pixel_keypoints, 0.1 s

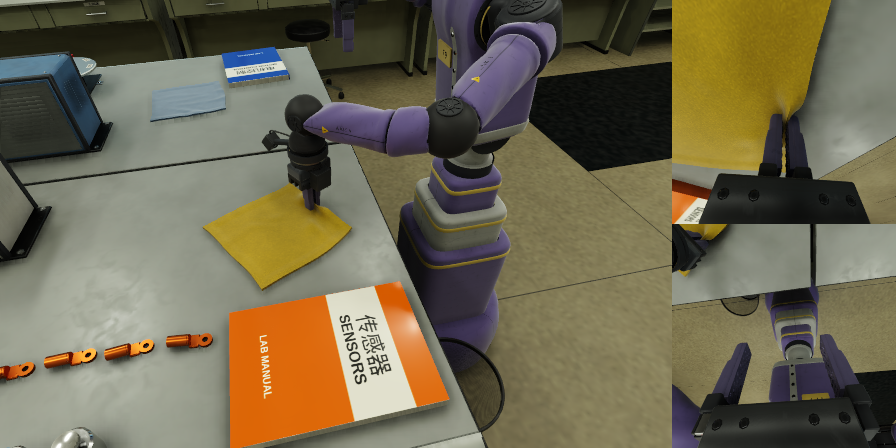R 13 -338 709, 3 73 68, -20 -66 72, 68. L -45 -42 744, 2 73 68, 75 -47 47, 4. Camera 495, -3 -73 -68

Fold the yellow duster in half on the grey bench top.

R506120500 L484361504491441502484447505
